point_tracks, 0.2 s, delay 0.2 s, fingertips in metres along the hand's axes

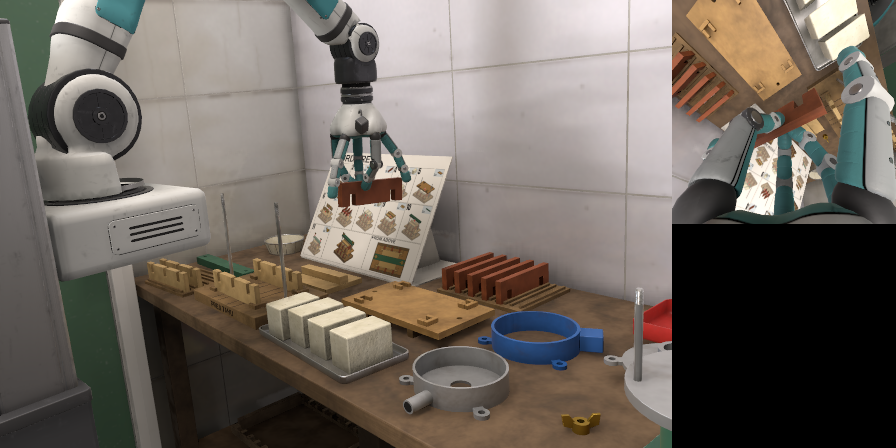R 47 -79 1147, 6 96 26, -61 -17 77, 8, tips 0 -12 146, 90 -29 145, 6 10 146, -6 10 145, -90 -29 145. Base. Camera 423, -9 -97 -21
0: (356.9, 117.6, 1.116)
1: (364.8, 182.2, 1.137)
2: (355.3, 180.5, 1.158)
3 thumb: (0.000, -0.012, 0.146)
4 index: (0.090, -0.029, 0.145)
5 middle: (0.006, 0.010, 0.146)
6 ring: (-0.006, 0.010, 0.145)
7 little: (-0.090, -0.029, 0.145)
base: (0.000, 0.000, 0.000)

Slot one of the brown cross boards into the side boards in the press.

0: (297.6, 99.8, 1.128)
1: (305.5, 163.9, 1.150)
2: (299.5, 163.0, 1.165)
3 thumb: (0.000, 0.009, 0.132)
4 index: (0.089, -0.028, 0.145)
5 middle: (-0.001, -0.006, 0.136)
6 ring: (0.001, -0.005, 0.135)
7 little: (-0.089, -0.029, 0.145)
